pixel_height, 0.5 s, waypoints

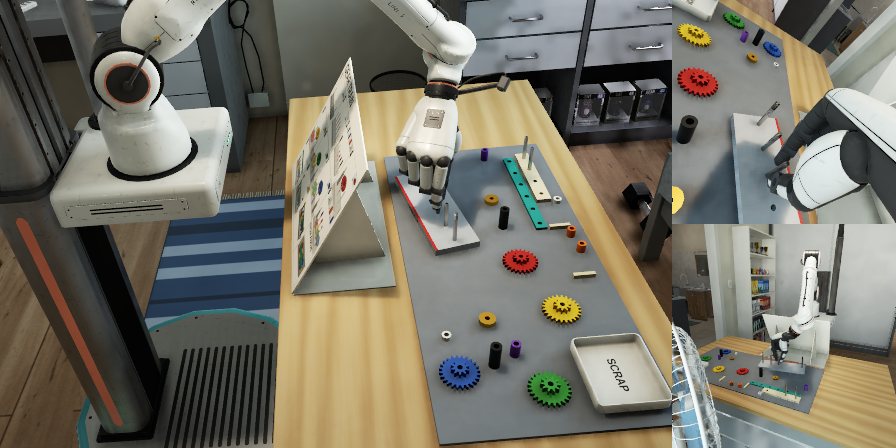R 147 781 1037, -2 100 -5, -35 -6 -93, 1, tips 21 50 176, 23 81 178, 9 65 89, -14 60 80, -31 59 73. Base. Camera 842, -5 63 78, 100 7 0

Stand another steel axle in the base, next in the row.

R437191073500500500509t500494501i499507500m500498513r500497509l500497509 B500500500
